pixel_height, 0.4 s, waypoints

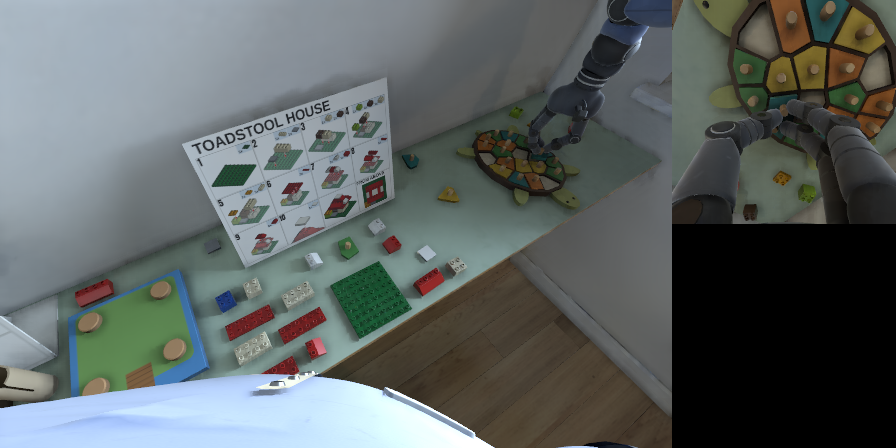R 583 555 659, 0 100 -1, -91 0 41, 0, tips 0 -13 176, 15 13 179, -15 5 176. Base. Camera 613, 0 82 58, 100 1 0

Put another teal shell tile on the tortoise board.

R542145056500500500500t500506498i500491497m500500500 B500500500
